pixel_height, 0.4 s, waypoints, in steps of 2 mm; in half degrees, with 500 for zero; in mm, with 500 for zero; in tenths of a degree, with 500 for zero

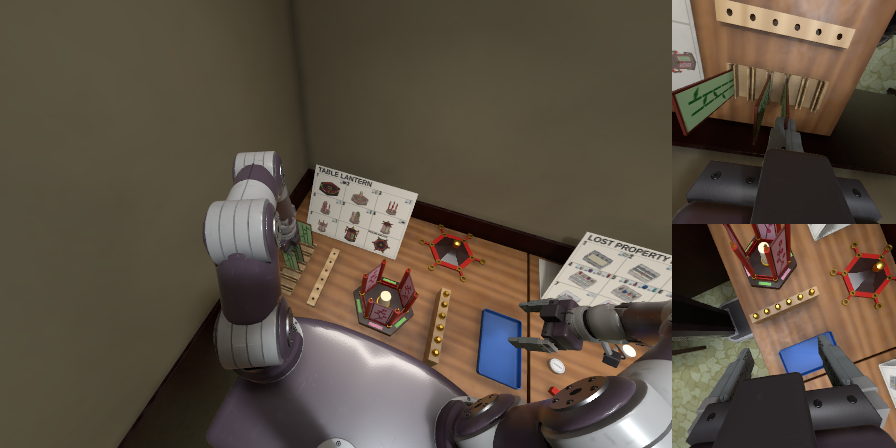R 459 684 183, -33 91 24, 57 0 82, 92. L -174 844 488, -8 100 3, -39 0 -92, 3. Base. Camera 1816, 0 81 58, 100 0 0

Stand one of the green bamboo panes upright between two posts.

R521324566499500499500 L291243512500500501497 B500500500
